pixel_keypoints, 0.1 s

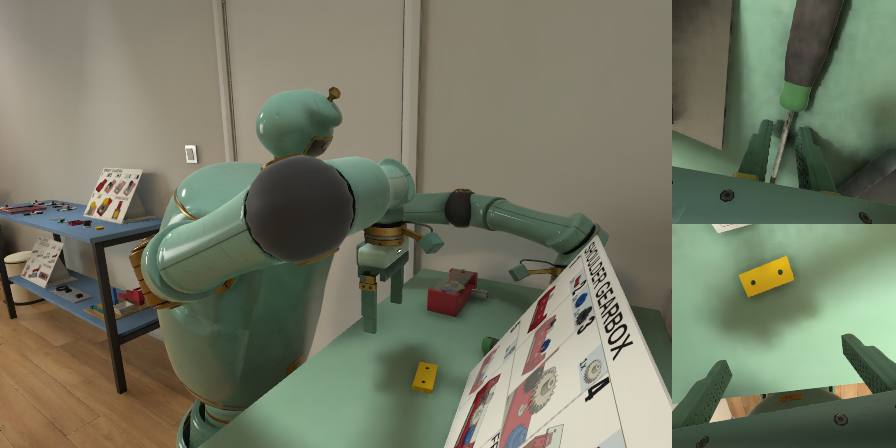R 82 145 634, 2 97 22, -48 20 -85, 110. L 386 230 641, -17 98 -7, 50 15 85, 24. Base. Camera 399, -2 -98 -22

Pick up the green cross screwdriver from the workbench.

R548525500 L730604503722705502722711502 B500500500
